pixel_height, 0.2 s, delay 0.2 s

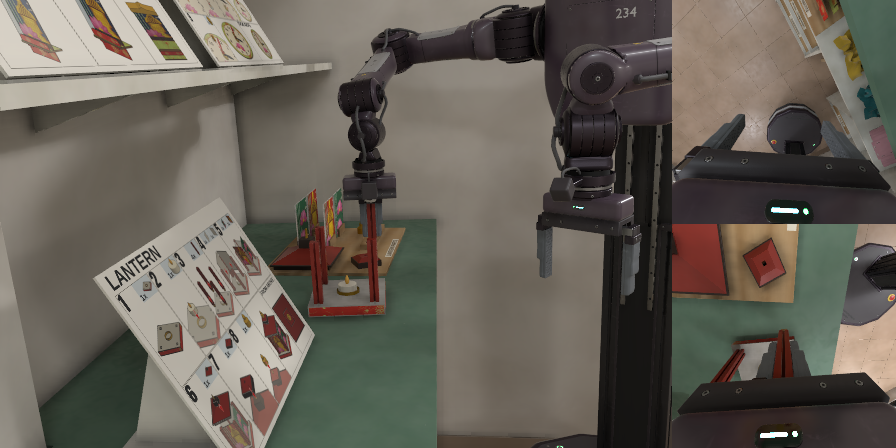R 54 355 1324, 0 100 0, 100 0 -8, 18. L 335 319 860, 0 100 0, -68 0 73, 110. Base. Camera 479, -2 25 97, 100 7 0

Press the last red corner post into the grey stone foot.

R372236120499499500482 L584275160500500500500 B500500500
